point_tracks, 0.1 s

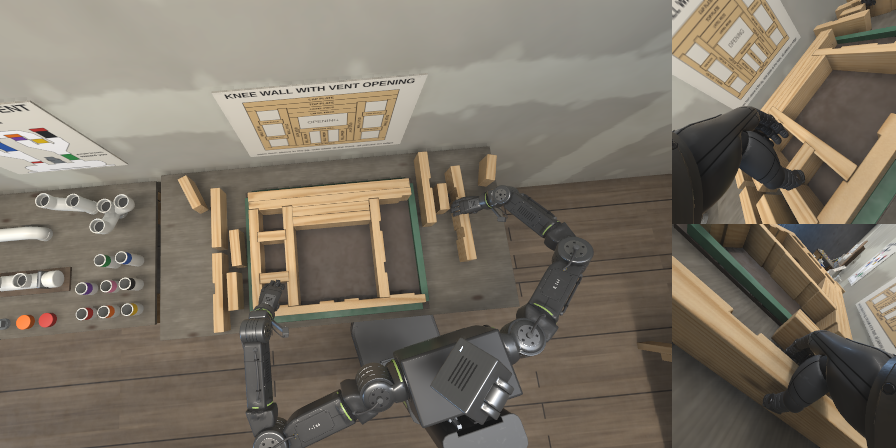R 500 -43 1437, 0 20 98, -99 10 -2, 48, tips 13 9 104, 18 70 105, 3 69 105, -11 70 103, -23 71 91. L -187 239 1188, 1 20 98, -20 96 -20, 48, tips 13 -9 104, 18 -70 105, 3 -69 105, -10 -70 102, -23 -72 92. Base. Camera 1460, 0 -20 -98
0: (472.2, 204.5, 1.320)
1: (469.6, 211.3, 1.438)
2: (452.6, 213.0, 1.437)
3: (0.013, 0.009, 0.104)
4: (0.018, 0.070, 0.105)
5: (0.003, 0.069, 0.105)
6: (-0.011, 0.070, 0.103)
7: (-0.023, 0.071, 0.091)
10: (271.2, 295.9, 1.070)
11: (275.5, 306.5, 1.181)
12: (280.2, 285.7, 1.194)
13: (0.013, -0.009, 0.104)
14: (0.018, -0.070, 0.105)
15: (0.003, -0.069, 0.105)
16: (-0.010, -0.070, 0.102)
17: (-0.023, -0.072, 0.092)
base: (0.000, 0.000, 0.000)

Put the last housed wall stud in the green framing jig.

0: (472.2, 204.5, 1.320)
1: (468.3, 211.4, 1.438)
2: (453.9, 212.9, 1.437)
3: (0.013, 0.014, 0.104)
4: (0.018, 0.065, 0.105)
5: (0.003, 0.065, 0.105)
6: (-0.011, 0.065, 0.103)
7: (-0.023, 0.066, 0.091)
10: (271.1, 295.9, 1.070)
11: (275.5, 306.5, 1.181)
12: (280.3, 285.7, 1.194)
14: (0.017, -0.070, 0.105)
15: (0.003, -0.070, 0.105)
16: (-0.010, -0.071, 0.102)
